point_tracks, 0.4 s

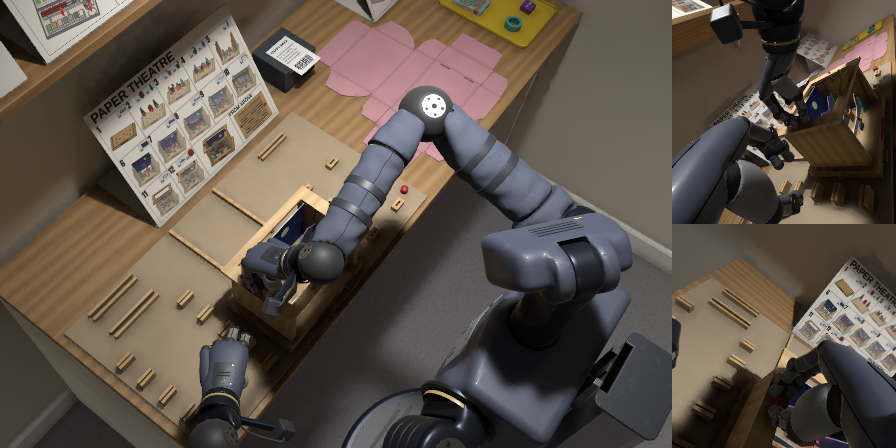R -138 116 1316, -11 53 84, -80 -54 24, 8, tips 15 34 124, 24 55 124, 5 59 124, -10 43 56, -22 42 51. L -167 231 1230, -5 8 100, -4 100 -8, 31, tips 15 -23 124, 24 -70 125, 6 -69 125, -10 -40 66, -21 -39 60. Base. Camera 2194, 7 -52 -85
0: (261.7, 254.0, 1.214)
1: (266.3, 290.2, 1.312)
2: (254.5, 281.6, 1.319)
3: (0.015, 0.034, 0.124)
4: (0.024, 0.055, 0.124)
5: (0.005, 0.059, 0.124)
6: (-0.010, 0.043, 0.056)
7: (-0.022, 0.042, 0.051)
10: (231.8, 364.9, 1.111)
11: (237.5, 371.9, 1.228)
12: (239.0, 341.8, 1.232)
13: (0.015, -0.023, 0.124)
14: (0.024, -0.070, 0.125)
15: (0.006, -0.069, 0.125)
16: (-0.010, -0.040, 0.066)
17: (-0.021, -0.039, 0.060)
base: (0.000, 0.000, 0.000)

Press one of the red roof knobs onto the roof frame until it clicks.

0: (261.5, 254.5, 1.216)
1: (264.4, 289.4, 1.315)
2: (256.0, 283.3, 1.320)
3: (0.016, 0.049, 0.119)
4: (0.022, 0.049, 0.123)
5: (0.005, 0.051, 0.120)
6: (-0.011, 0.042, 0.056)
7: (-0.021, 0.041, 0.052)
10: (232.0, 364.8, 1.111)
11: (237.7, 371.9, 1.228)
12: (239.2, 341.7, 1.232)
15: (0.006, -0.070, 0.125)
